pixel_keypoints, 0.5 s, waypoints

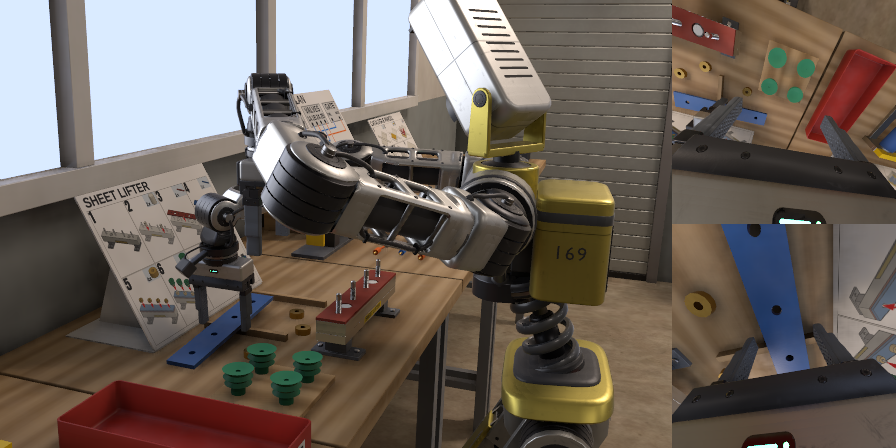R -206 177 1353, 2 95 32, -93 -10 35, 78. L -99 19 1092, -2 97 24, -27 22 -94, 110. Base. Camera 526, 2 -97 -24

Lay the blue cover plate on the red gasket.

R384555501403648506375642496 L432399500 B500500500
